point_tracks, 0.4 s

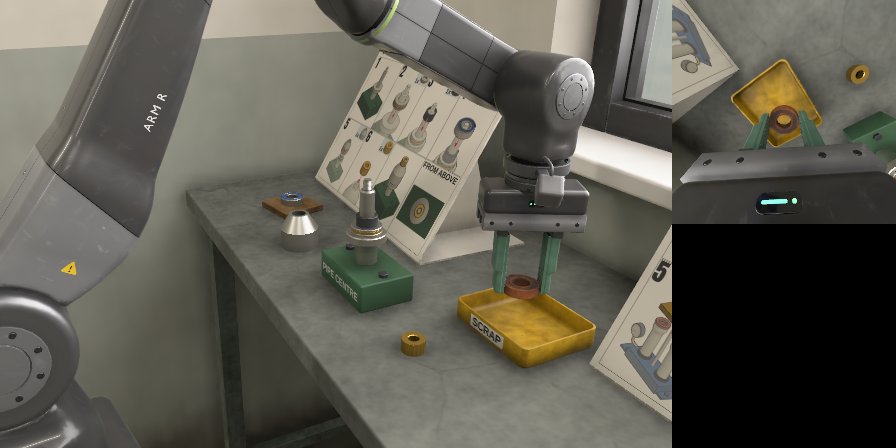R 218 67 750, 0 92 39, -100 -2 5, 41. Base. Camera 425, 0 -92 -39
0: (532.6, 183.7, 0.703)
1: (546.4, 280.9, 0.749)
2: (493.9, 279.5, 0.751)
base: (0.000, 0.000, 0.000)

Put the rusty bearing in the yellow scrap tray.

0: (531.0, 220.1, 0.717)
1: (540.8, 313.2, 0.762)
2: (497.5, 312.1, 0.765)
